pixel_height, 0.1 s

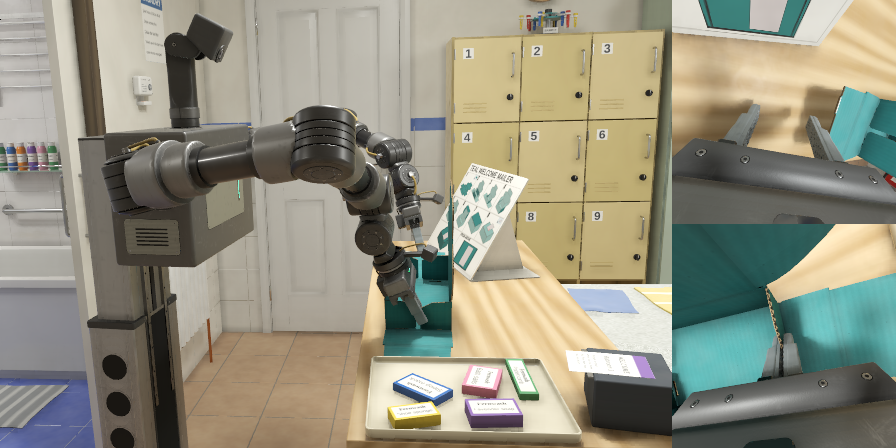R 161 435 1165, 44 89 12, -16 21 -97, 2. L 222 407 1585, 21 91 -35, -13 -33 -94, 65. Base. Camera 472, -1 20 98, 100 3 0

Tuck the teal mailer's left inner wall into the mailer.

R420316037500500500498 L421255056492500502500 B500500500
